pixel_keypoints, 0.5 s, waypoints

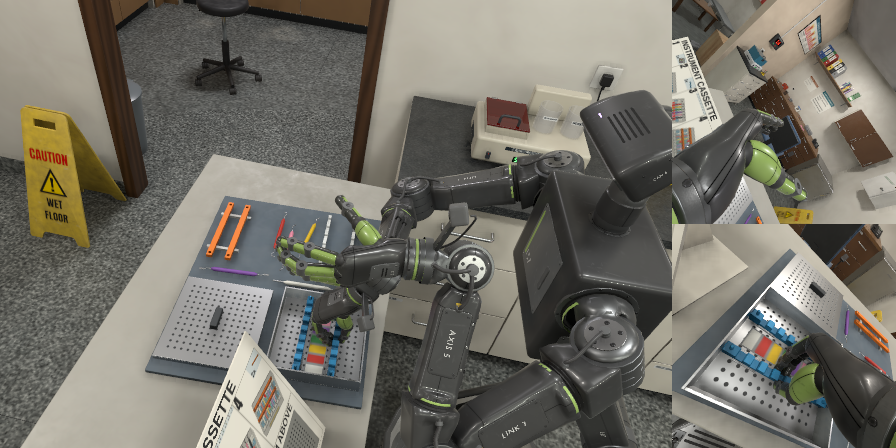R -4 244 1094, 9 75 65, -98 -3 17, 9, tips 14 33 124, 24 56 125, 6 57 125, -10 41 60, -21 40 55. L -31 -1 733, -73 -54 42, 68 -53 50, 96, tips 15 12 123, 21 -106 124, 4 -106 125, -13 -107 122, -28 -104 102. Base. Camera 1839, 9 -72 -69

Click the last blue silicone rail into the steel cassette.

R493614500510670498487668502t501491500i501514500m500510500r500500500l500500500 L541568500505465501448529500 B500500500
